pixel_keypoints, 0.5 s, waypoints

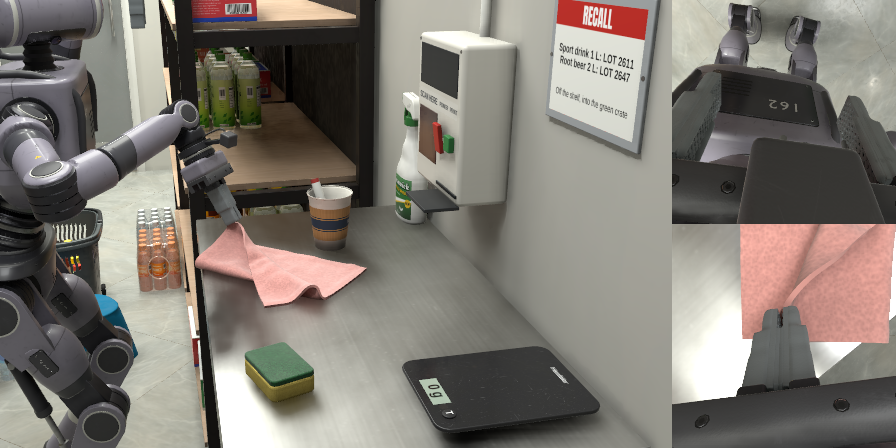R -200 -14 1473, 46 88 14, -34 32 -88, 2. L -431 -443 1676, 1 94 34, 21 33 -92, 94. Camera 562, -1 -94 -34

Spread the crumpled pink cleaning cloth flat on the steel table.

R370430519401509516397513520 L298124500
